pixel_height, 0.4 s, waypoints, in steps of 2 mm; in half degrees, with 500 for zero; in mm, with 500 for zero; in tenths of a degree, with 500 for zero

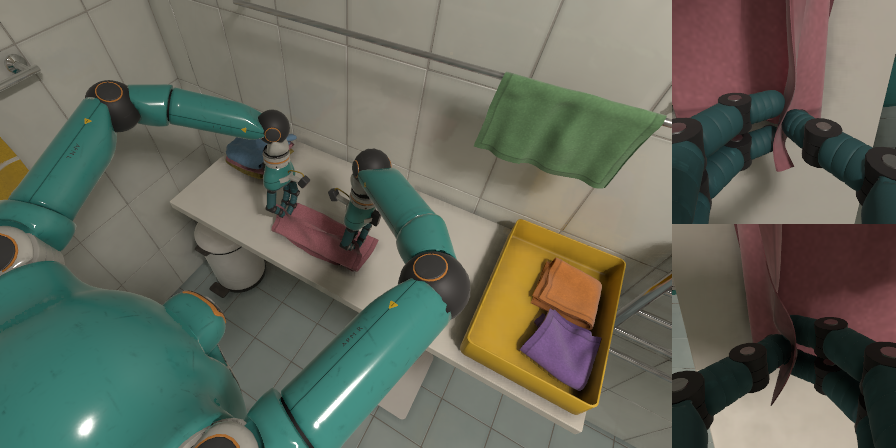R 20 746 510, -16 98 -9, 53 16 83, 0, tips 0 -5 142, 12 6 145, -12 7 145. L -151 746 617, -2 99 -17, -53 -16 -83, 0, tips 0 7 144, 12 -8 146, -12 -8 145. Base. Camera 1667, -2 79 61, 100 2 0

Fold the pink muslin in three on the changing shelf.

R355242453493500505500t500507497i500493497m500492497 L288209453493500504500t500489495i500509496m500508497 B500500500
